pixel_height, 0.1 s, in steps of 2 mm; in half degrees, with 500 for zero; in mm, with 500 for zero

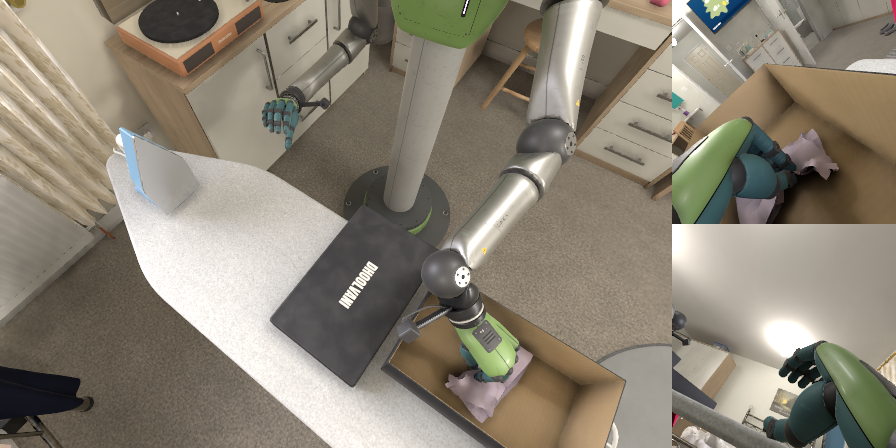R -142 668 593, -3 14 -99, -1 -99 -14, 52, tips 15 14 124, 21 80 125, 4 81 125, -13 80 122, -28 83 109. L 238 680 52, 15 97 -21, -61 25 75, 0, tips 14 -38 126, 20 -51 126, 3 -49 126, -12 -47 122, -28 -49 109. Camera 1588, -2 89 46, 100 2 0

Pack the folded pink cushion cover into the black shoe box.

R285136460500500500501t500500500i500500500m500500500r500500500l501499500 L477371453t502487494i500504498m501500498r499496500l499495501
